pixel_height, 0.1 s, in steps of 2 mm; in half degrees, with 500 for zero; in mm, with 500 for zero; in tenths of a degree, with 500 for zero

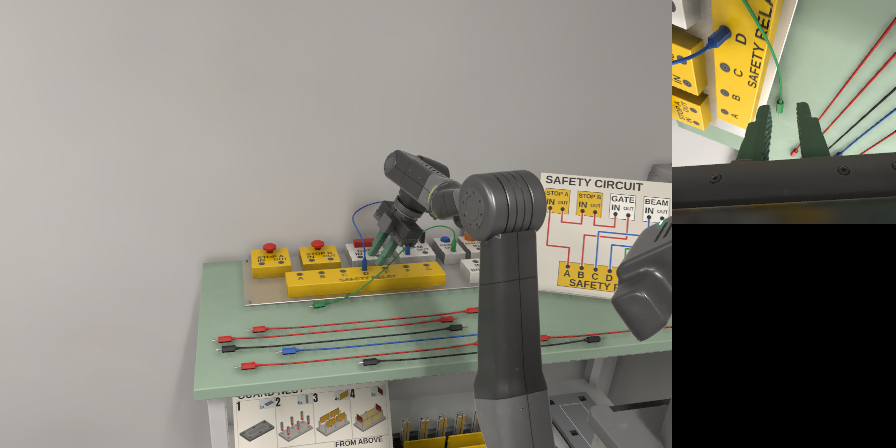R 106 604 1156, -44 90 7, 49 30 -82, 23. Base. Camera 1575, 1 41 91, 100 -2 0

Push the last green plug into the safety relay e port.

R364260478484504509500 B500500500
